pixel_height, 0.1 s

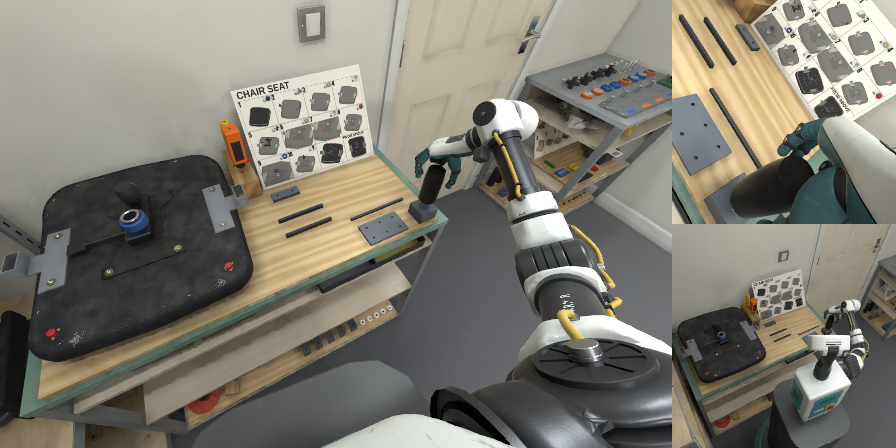R 263 512 569, 0 100 1, -82 0 58, 66, tips 15 6 125, 24 87 126, 6 88 125, -10 40 66, -21 39 60. Base. Head -20 50. Camera 677, 0 78 63, 100 0 0

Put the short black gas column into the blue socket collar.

R433177165500500500495t500505500i500496500m500495500r500500500l500500500
